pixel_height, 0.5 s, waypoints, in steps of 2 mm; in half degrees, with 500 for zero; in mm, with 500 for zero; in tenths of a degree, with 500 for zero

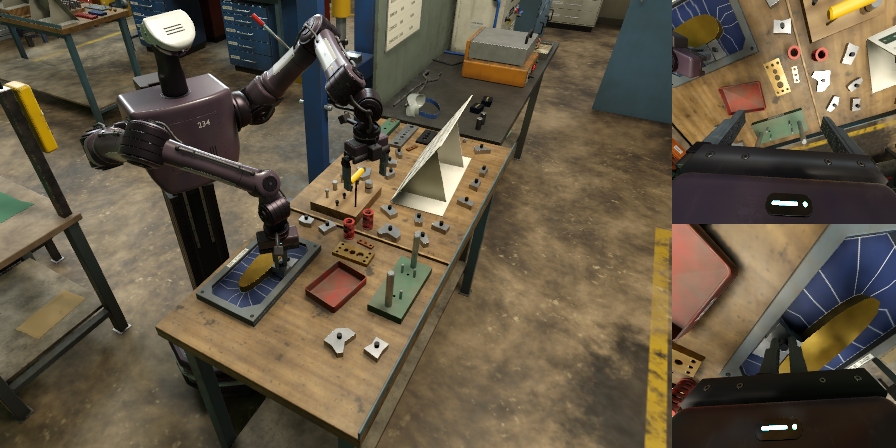R -177 913 943, -3 100 10, -97 0 -24, 12. L 67 676 1022, 0 100 0, 82 0 57, 110. Base. Camera 1826, -1 63 77, 100 2 0

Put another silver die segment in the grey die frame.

R280262455500500500488 L364177575 B500500500
